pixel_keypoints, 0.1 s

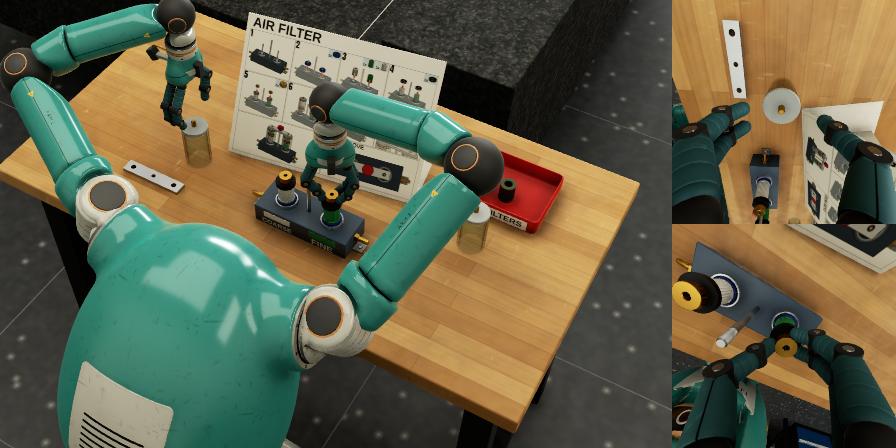R -10 -58 1832, 0 64 77, 100 -4 3, 15, tips 0 -16 145, 12 15 146, -12 16 147. L -293 -236 1952, 1 64 77, 50 -67 55, 74, tips 0 46 146, 12 -45 146, -12 -45 146. Base. Camera 2337, 0 -64 -77

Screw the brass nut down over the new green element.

R493388500484452501504455499t500497500i500502500m500503500 L348258500370304501341348499t500500500i500499500m500500500 B500500500
